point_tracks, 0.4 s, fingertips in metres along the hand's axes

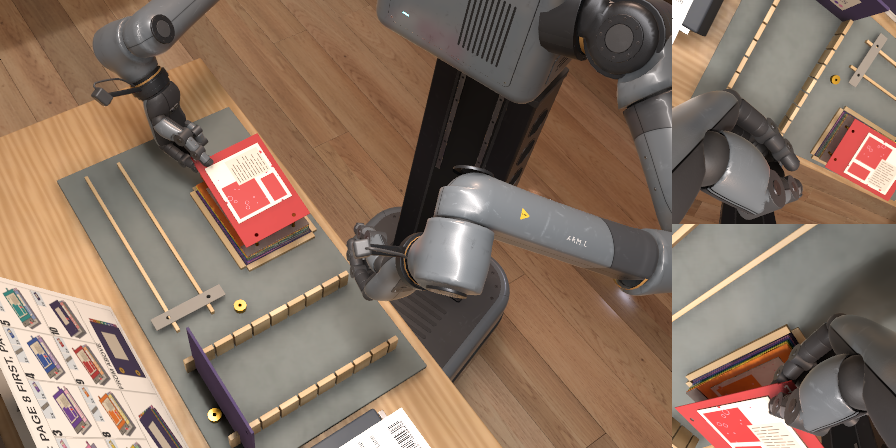R -217 -104 1254, 77 64 -6, -24 38 89, 0, tips 17 42 123, 24 54 124, 6 53 124, -14 42 57. L 32 21 995, -32 -55 77, 11 -83 -54, 5, tips 17 -36 124, 24 -58 124, 6 -58 124, -14 -58 121. Camera 1091, 6 -56 -83
0: (148.1, 114.5, 1.261)
1: (203.7, 157.4, 1.245)
2: (202.6, 162.9, 1.263)
3 thumb: (0.017, 0.042, 0.123)
4 index: (0.024, 0.054, 0.124)
5 middle: (0.006, 0.053, 0.124)
6 ring: (-0.014, 0.042, 0.057)
10: (395.1, 295.6, 0.902)
11: (360.9, 230.6, 0.988)
12: (358.4, 246.6, 1.002)
13 thumb: (0.017, -0.036, 0.124)
14 index: (0.024, -0.058, 0.124)
15 middle: (0.006, -0.058, 0.124)
16 ring: (-0.014, -0.058, 0.121)

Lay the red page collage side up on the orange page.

0: (149.1, 116.1, 1.265)
1: (204.4, 159.5, 1.251)
2: (202.9, 165.1, 1.268)
3 thumb: (0.022, 0.073, 0.106)
4 index: (0.023, 0.038, 0.117)
5 middle: (0.006, 0.037, 0.115)
6 ring: (-0.013, 0.042, 0.057)
10: (395.0, 295.7, 0.902)
11: (360.9, 230.7, 0.988)
12: (358.3, 246.7, 1.002)
13 thumb: (0.017, -0.036, 0.123)
14 index: (0.024, -0.057, 0.124)
15 middle: (0.006, -0.058, 0.125)
